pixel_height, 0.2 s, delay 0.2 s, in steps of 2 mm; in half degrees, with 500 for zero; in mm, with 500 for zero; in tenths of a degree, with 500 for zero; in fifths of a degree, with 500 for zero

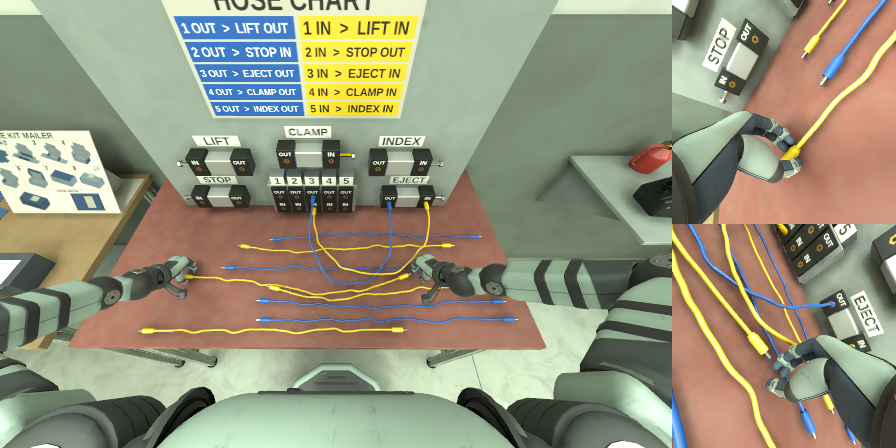R 261 709 313, 7 100 4, -35 -1 94, 11, tips 13 28 104, 20 52 106, 5 51 105, -8 34 55. L -463 714 313, -8 100 2, -6 1 -100, 19, tips 11 -24 104, 20 -55 105, 5 -55 105, -8 -34 54. Base. Head 0 54. Camera 1546, 0 81 58, 100 0 0

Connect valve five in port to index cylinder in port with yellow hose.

R418275414500500500502t500498500i500501500m500501500r500500500 L189276413500500500491t502493499i500502500m500503499r500500498 B500500500
